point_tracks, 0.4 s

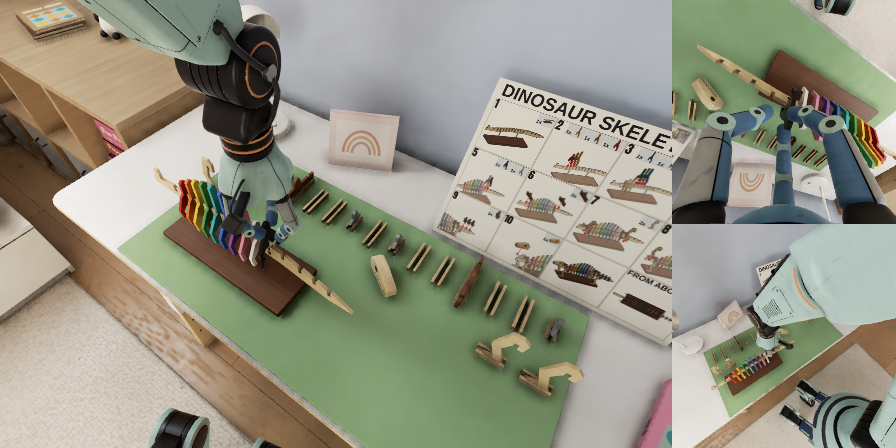R -100 3 548, 0 63 78, -80 -46 38, 18, tips 0 -23 147, 12 6 148, -13 7 148. Base. Camera 600, 0 -63 -78
0: (253.1, 164.1, 0.455)
1: (276.9, 231.4, 0.541)
2: (258.0, 219.4, 0.555)
3: (0.000, -0.023, 0.147)
4: (0.012, 0.006, 0.148)
5: (-0.013, 0.007, 0.148)
base: (0.000, 0.000, 0.000)

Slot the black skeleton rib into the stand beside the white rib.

0: (250.8, 166.7, 0.460)
1: (271.9, 230.7, 0.549)
2: (260.9, 223.0, 0.559)
3: (0.000, -0.022, 0.146)
4: (0.008, 0.005, 0.146)
5: (-0.009, 0.007, 0.147)
